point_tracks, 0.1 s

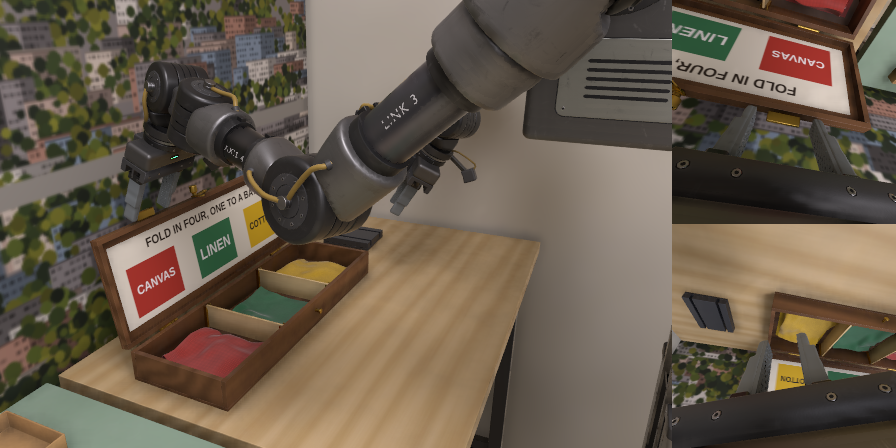R 123 -41 1161, -45 73 51, -9 53 -84, 30. L -303 -30 930, -36 79 50, -44 32 -84, 62. Base. Camera 553, -1 -93 -35
0: (428.1, 155.9, 1.099)
1: (396.1, 196.6, 1.182)
2: (396.2, 209.2, 1.140)
10: (163.4, 140.7, 0.870)
11: (128.5, 212.2, 0.896)
12: (165.2, 197.1, 0.964)
base: (0.000, 0.000, 0.000)

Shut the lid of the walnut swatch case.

0: (428.5, 155.8, 1.099)
1: (396.5, 196.5, 1.181)
2: (396.6, 209.1, 1.139)
10: (157.9, 145.1, 0.878)
11: (123.9, 216.2, 0.903)
12: (160.6, 200.9, 0.972)
